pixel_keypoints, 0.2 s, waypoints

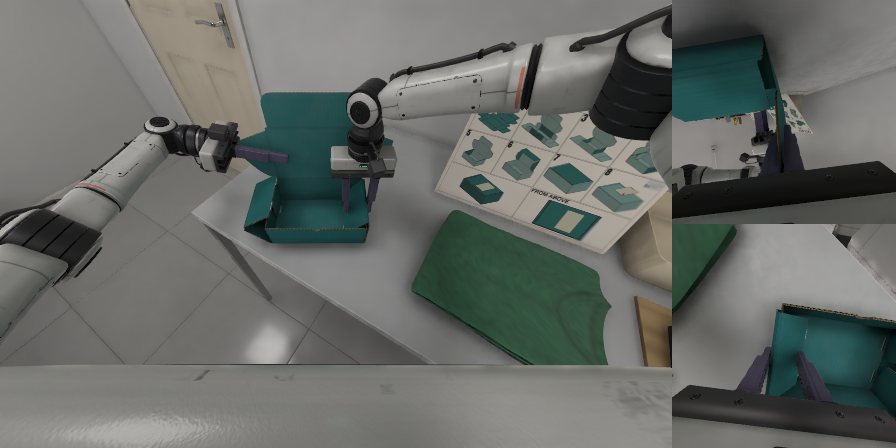R 55 -45 577, 0 59 81, -100 0 -1, 46. L -127 -164 544, 98 12 18, 0 -81 58, 2. Base. Head 0 54. Camera 496, 0 -58 -81

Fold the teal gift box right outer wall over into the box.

R524422500532473506509473506 L395384501448395498447401505 B500500500 E499500
